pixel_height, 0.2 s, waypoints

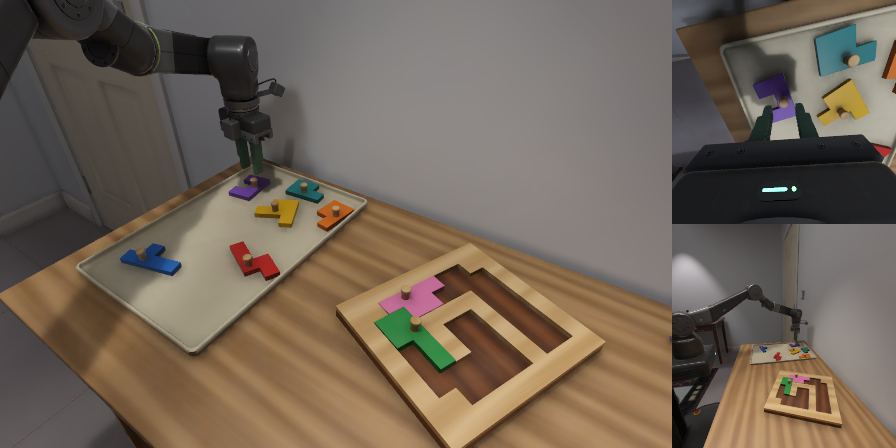R -189 443 806, 0 100 0, 75 0 -66, 32. Base. Camera 513, -1 60 80, 100 2 0

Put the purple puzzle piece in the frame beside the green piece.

R250164069500500500500 B500499500
